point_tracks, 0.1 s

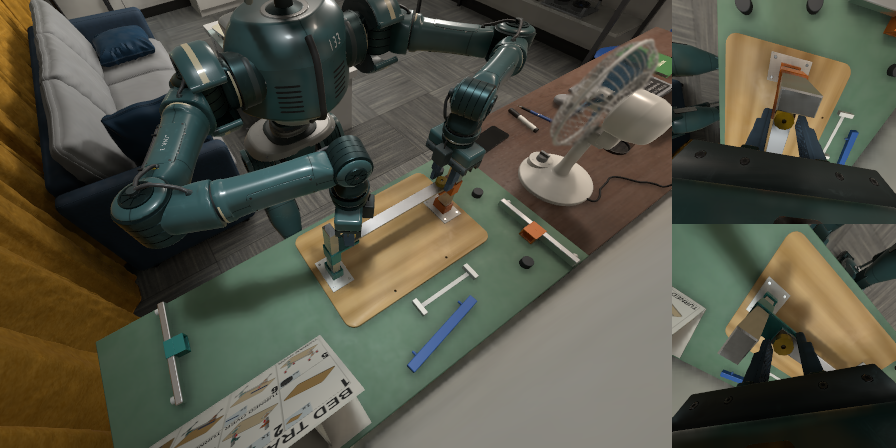R 29 18 637, 5 54 84, 8 -84 54, 34. L 247 -103 703, 3 55 83, 54 69 -48, 34. Base. Camera 697, -4 -55 -83
0: (348.5, 196.2, 0.536)
1: (348.2, 242.5, 0.622)
2: (349.5, 220.6, 0.651)
10: (456.7, 138.0, 0.603)
11: (449.6, 186.0, 0.690)
12: (433.0, 171.6, 0.716)
base: (0.000, 0.000, 0.000)

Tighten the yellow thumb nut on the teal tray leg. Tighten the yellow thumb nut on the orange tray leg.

0: (348.5, 196.3, 0.536)
1: (348.2, 242.6, 0.623)
2: (349.6, 220.7, 0.651)
10: (456.8, 138.1, 0.603)
11: (449.6, 186.0, 0.690)
12: (433.1, 171.6, 0.715)
